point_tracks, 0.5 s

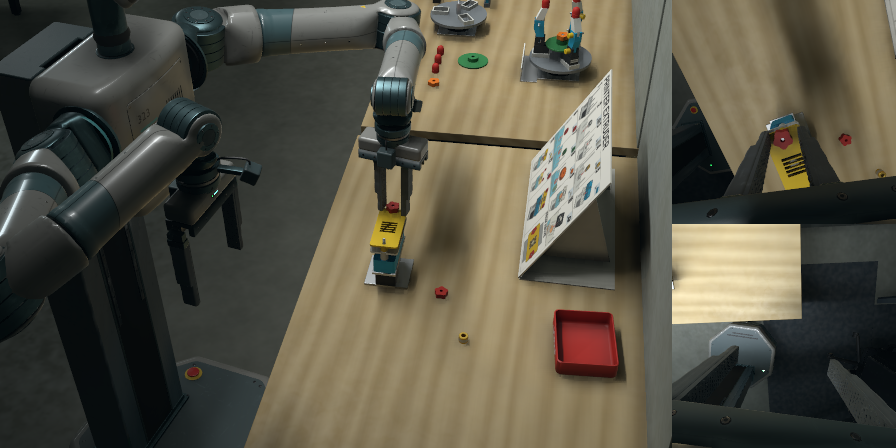R -189 69 1476, 5 78 63, -40 59 -70, 128. L 118 -37 1939, 5 78 62, 91 23 -35, 39. Base. Camera 1333, -5 -78 -63
0: (202.2, 206.2, 1.400)
1: (235.2, 238.6, 1.528)
2: (188.6, 298.1, 1.424)
10: (392.2, 156.3, 1.864)
11: (406.4, 208.0, 1.929)
12: (379.3, 201.6, 1.949)
base: (0.000, 0.000, 0.000)

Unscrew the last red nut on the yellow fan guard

0: (201.6, 206.0, 1.401)
1: (234.7, 238.4, 1.528)
2: (188.1, 298.0, 1.424)
10: (391.8, 156.2, 1.864)
11: (400.3, 212.0, 1.919)
12: (384.4, 197.1, 1.960)
